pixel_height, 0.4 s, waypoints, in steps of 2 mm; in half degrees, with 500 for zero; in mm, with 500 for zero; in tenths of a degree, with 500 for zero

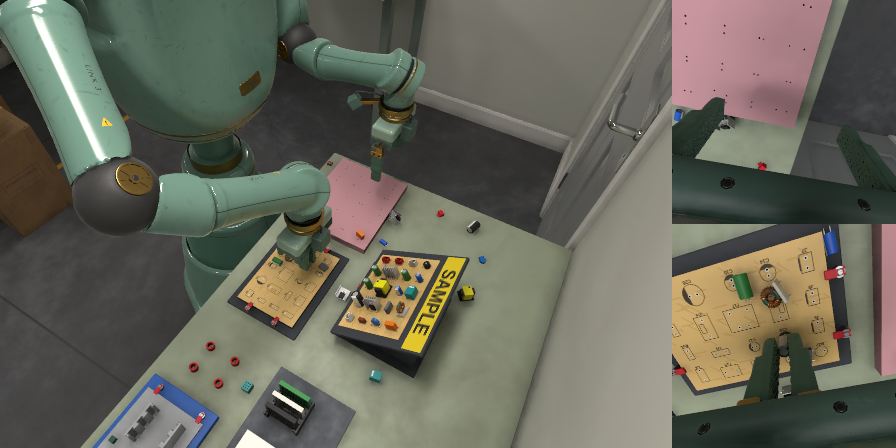R -47 743 494, 0 100 0, 53 0 85, 11. L 125 688 727, 0 100 0, 51 0 86, 110. Base. Camera 1585, 1 79 62, 100 -1 0

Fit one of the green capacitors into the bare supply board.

R307259420500497500496 L388158449
